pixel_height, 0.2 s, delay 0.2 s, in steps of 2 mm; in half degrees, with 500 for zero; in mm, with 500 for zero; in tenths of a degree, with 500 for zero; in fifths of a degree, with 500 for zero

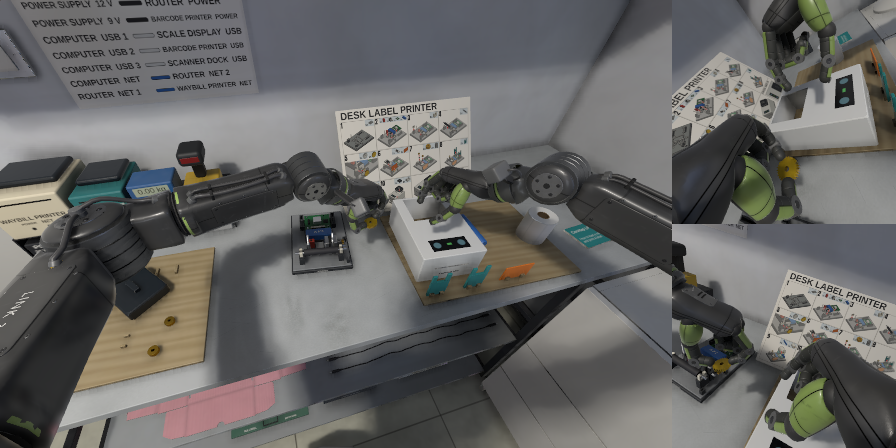R 195 379 443, -45 89 5, -28 -20 94, 26, tips 15 19 124, 15 76 125, 6 43 74, -10 41 67, -21 39 60. L 78 428 455, 20 98 7, -74 20 -64, 14, tips 17 -24 107, 18 -61 108, 6 -45 63, -10 -42 56, -22 -42 51. Base. Head 0 44. Camera 1381, 0 69 72, 100 0 0

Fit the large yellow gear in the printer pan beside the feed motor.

R399211509481502528501t500500500i500500500m500500500r500500500l500500500 L357218495509512471486t500498499i501506497m500500500r500500500l501500500 B500500500 E501500
